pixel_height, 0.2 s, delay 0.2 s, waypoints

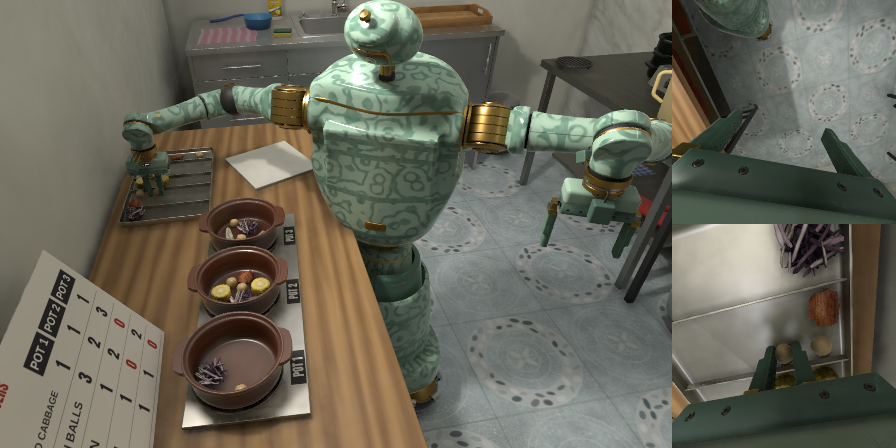R -558 774 1212, 0 100 0, -98 0 -17, 22. L 435 541 657, 0 100 0, 96 0 -28, 110. Base. Camera 794, -1 60 80, 100 1 0

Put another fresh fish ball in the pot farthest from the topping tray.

R152179060500500500498 L580244253 B500500500
